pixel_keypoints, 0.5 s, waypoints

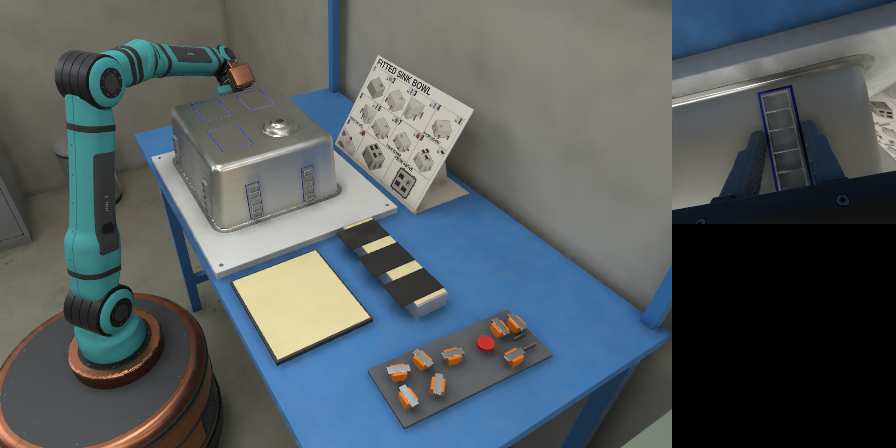R -279 -333 1580, 43 87 -25, 87 -31 39, 36. Base. Camera 794, 0 -78 -63

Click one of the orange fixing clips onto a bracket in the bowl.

R394290509400339509416333509 B500500500
